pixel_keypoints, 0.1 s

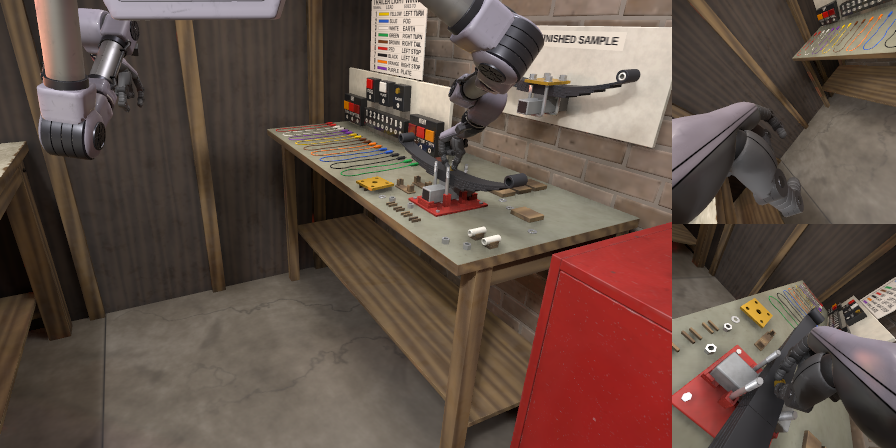R 324 -165 1268, 10 85 51, -52 -40 76, 0, tips 13 37 123, 21 54 124, 5 44 67, -11 40 59, -27 38 55. L -536 -306 1186, 1 91 42, 7 41 -91, 38, tips 15 -10 115, 24 -82 117, 5 -43 74, -11 -40 66, -27 -38 59. Base. Camera 1353, -1 -91 -41

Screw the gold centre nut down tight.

R613350503616414500612410501t505518493i499484493m500500497r500501498l500501499 L288253500294327503301322497t500500500i500500500m500500500r500500500l500500500 B500500500
